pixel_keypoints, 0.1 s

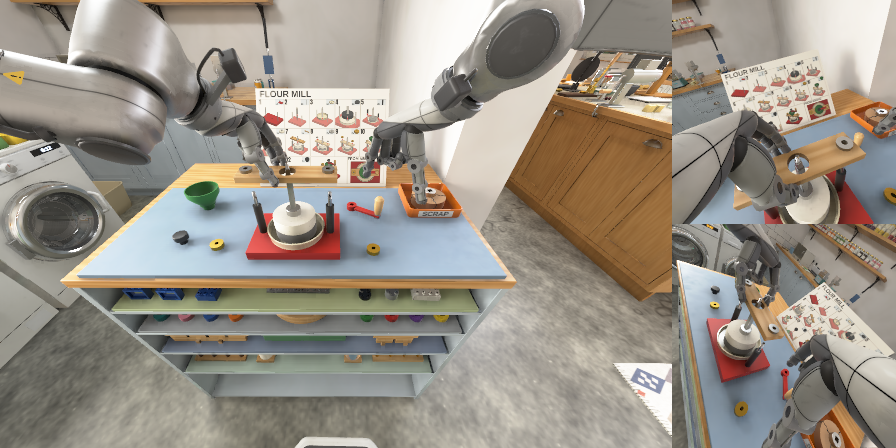R 97 -72 401, 0 78 63, -61 -50 62, 73, tips 9 -10 133, 16 112 134, 7 47 80, -11 44 71. L -113 -102 427, 38 69 62, 2 66 -75, 43, tips 14 -21 134, 25 -79 136, 6 -80 136, -11 -47 60. Camera 382, 0 -77 -63

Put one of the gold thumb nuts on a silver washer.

R566329499t501500500m500500499r500500499 L402343534439441543444423514t502477495i499511498m500511497r500501500
